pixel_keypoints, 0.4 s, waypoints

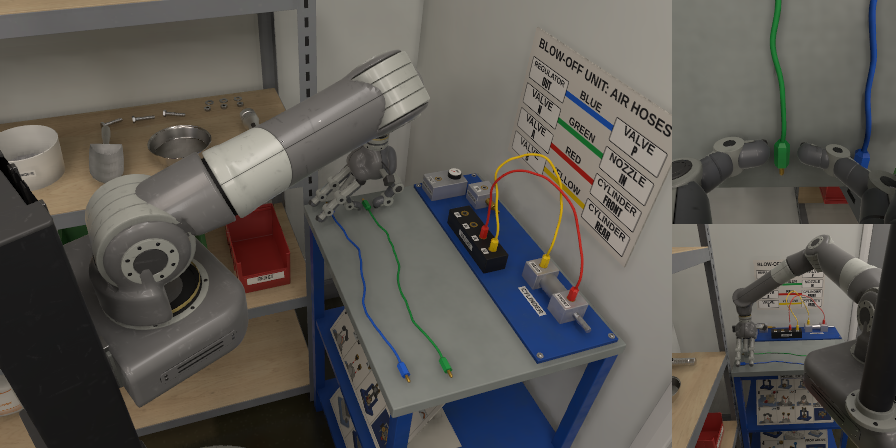R 75 -42 1393, -6 78 63, -95 14 -27, 26, tips 0 -26 158, 30 124 157, 0 23 160, -30 124 157. Base. Camera 870, 1 -77 -64

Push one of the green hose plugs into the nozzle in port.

R534413503537474502522478503t500500500i500500500m500501500r500500501 B500500500
